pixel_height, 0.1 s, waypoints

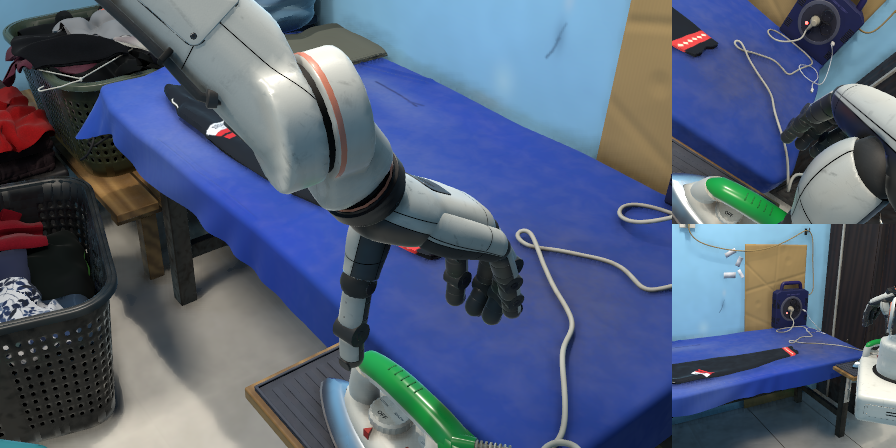R 73 494 584, 0 100 0, 80 0 60, 119, tips 22 -4 177, 30 135 179, 6 138 178, -18 137 173, -40 137 151. Camera 691, 0 55 83, 100 0 0

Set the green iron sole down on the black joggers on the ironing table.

R405344167500498500489t500506500i500496500m500493500r500493500l500496502
